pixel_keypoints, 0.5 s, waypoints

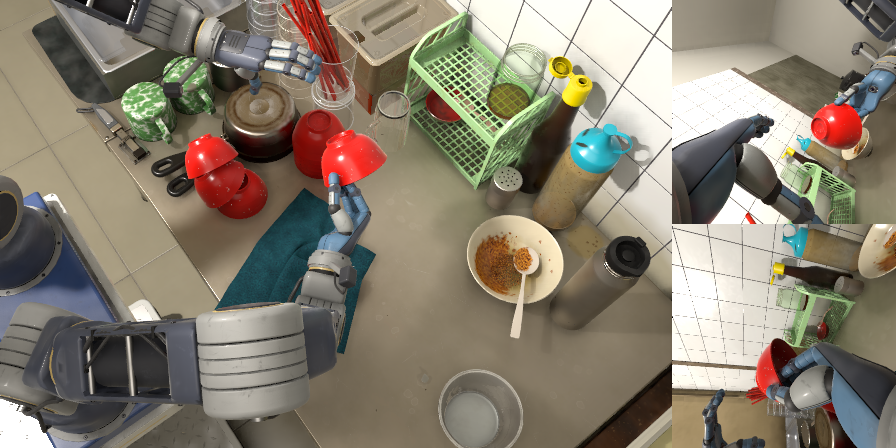R 6 -68 938, -27 -95 -13, 72 -29 63, 0, tips 13 30 104, 17 40 104, 3 39 104, -10 40 102. L -74 -208 961, 67 43 61, -67 -1 74, 81, tips 13 31 89, 18 -110 90, 3 -110 91, -10 -111 88. Camera 1090, 1 -44 -90

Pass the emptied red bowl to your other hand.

R490469543467361534477356534t501524489i499482489m501496498r500497499 L397232509t500500500i500500500m500500500r500501500
